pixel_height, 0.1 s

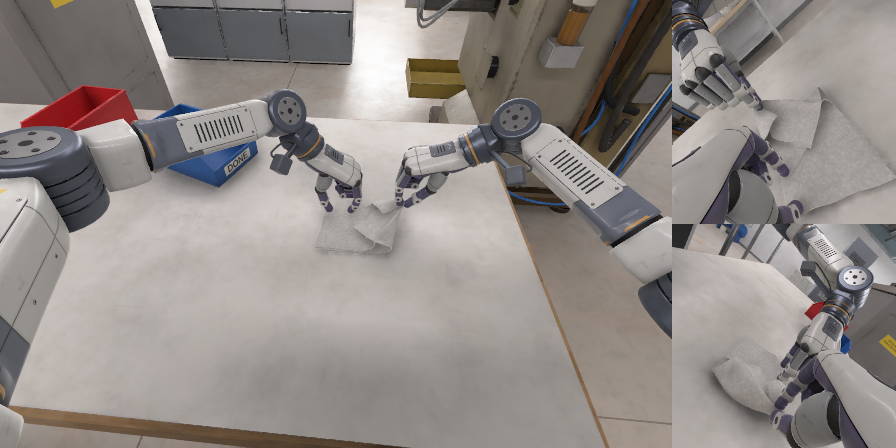R 133 437 466, -30 95 1, -95 -30 5, 0, tips 16 40 123, 17 54 124, 7 45 62, -11 43 56, -22 42 51. L 10 473 486, 1 100 1, -100 1 8, 17, tips 15 -24 124, 15 -68 125, 7 -44 74, -10 -40 66, -21 -39 60. Base. Camera 489, 0 73 68, 100 0 0

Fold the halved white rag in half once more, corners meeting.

R403200051500500500500t501517493i503484493m500500501r500500500l501499501 L339209008500500501483t502482496i503516494m500500497r500500497l500500497 B500500500
